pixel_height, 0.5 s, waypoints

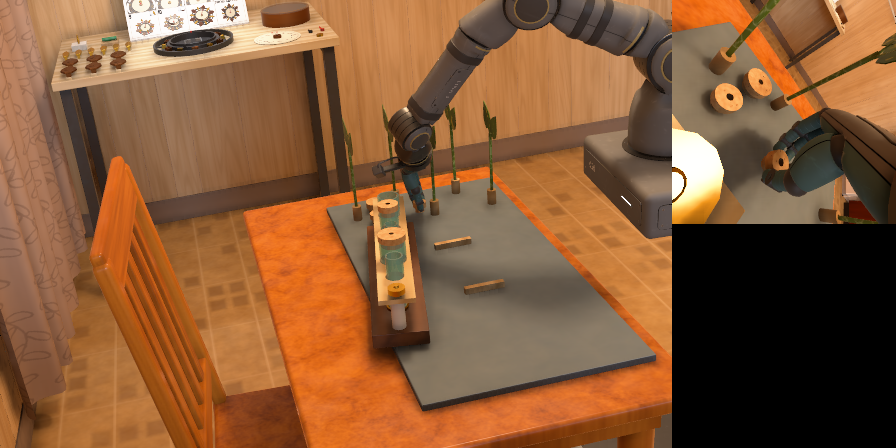R 76 796 1713, 17 98 -4, -11 5 99, 20, tips 13 22 104, 18 56 105, 3 54 106. Base. Camera 845, -5 43 90, 99 11 0

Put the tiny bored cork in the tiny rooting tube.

R413172134500489499485t500506498i500497499m500497499 B500500500
